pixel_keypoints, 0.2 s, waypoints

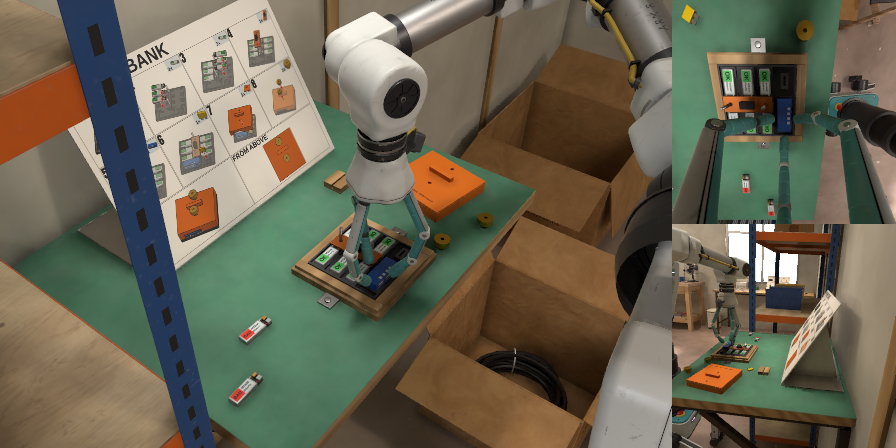R 56 62 965, 1 75 66, 39 61 -69, 33, tips 0 -23 199, 20 12 199, -20 12 199. Camera 1582, -1 -75 -66

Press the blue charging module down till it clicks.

R542471504532551502546585505i500500500m500500500
